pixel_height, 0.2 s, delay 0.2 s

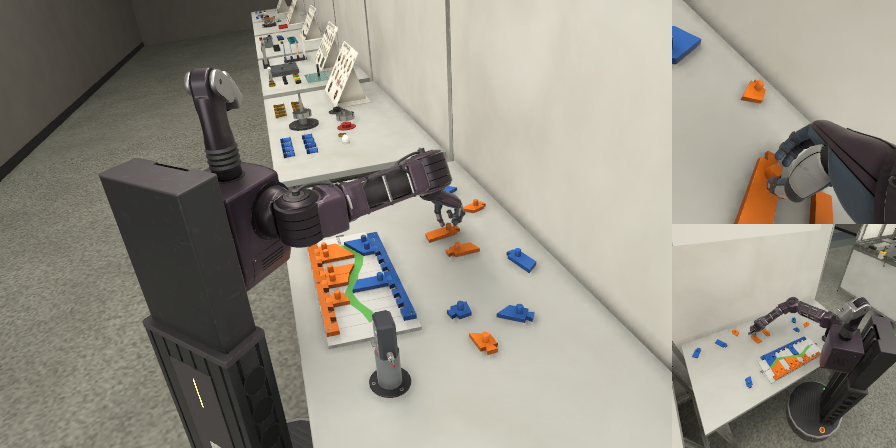R 228 746 1318, 0 100 0, 99 0 16, 21, tips 13 22 105, 20 56 105, 5 56 105, -8 34 56, -18 33 50. Base. Camera 773, -6 47 88, 99 13 0

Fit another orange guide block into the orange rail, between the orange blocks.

R447223019500500500479t500508500i500492500m500492500r500500500l500499499 B500500500
